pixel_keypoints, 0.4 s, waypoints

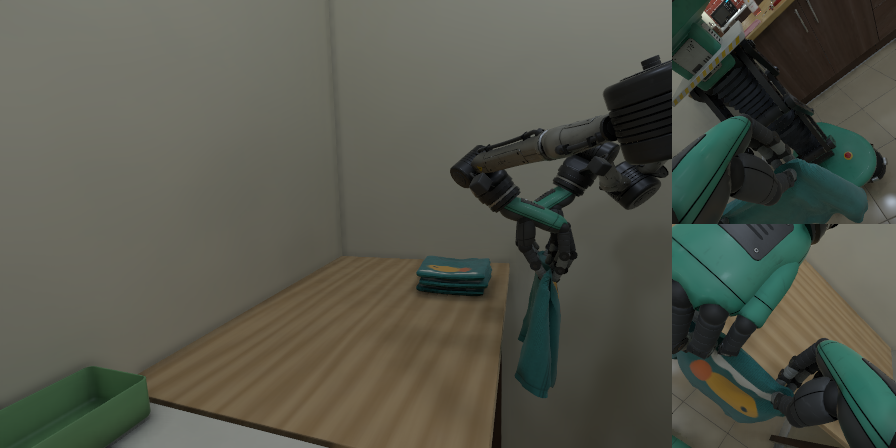R 412 64 824, 14 98 12, -94 10 31, 1, tips 17 42 123, 21 58 126, 4 57 125, -12 52 122, -27 53 109. L 360 83 707, 14 98 11, -90 8 42, 2, tips 16 -40 123, 22 -58 126, 3 -57 125, -13 -52 122, -27 -52 109. Base. Camera 1160, -6 -99 -15

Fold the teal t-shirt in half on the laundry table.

R699491508708579509700579507t500517493i499486495m500494497r500500500l500500500 L702507510703609507714609511t502482493i498515494m501506497r501501500l500500500 B500500500
